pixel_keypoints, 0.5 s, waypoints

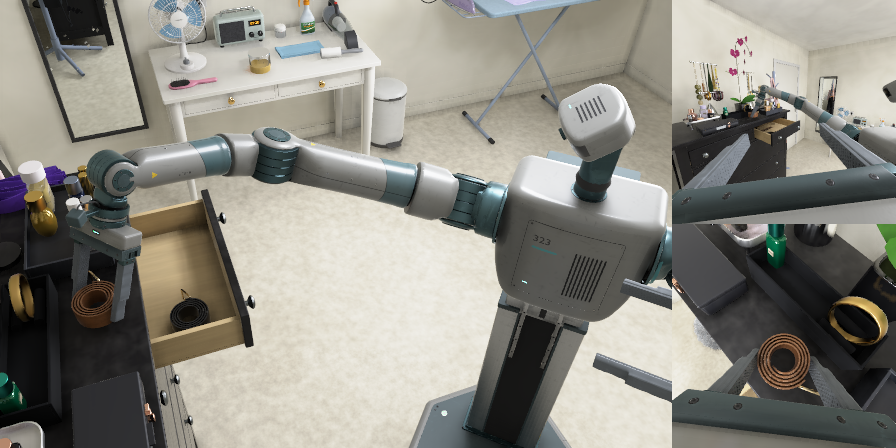R -449 150 1142, -22 92 31, -87 -33 37, 89. L 401 143 864, -84 -30 44, 52 -68 52, 128. Camera 1085, 0 -74 -67

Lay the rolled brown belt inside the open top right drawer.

R328485529328585528300547537 L864696501793590501764707501
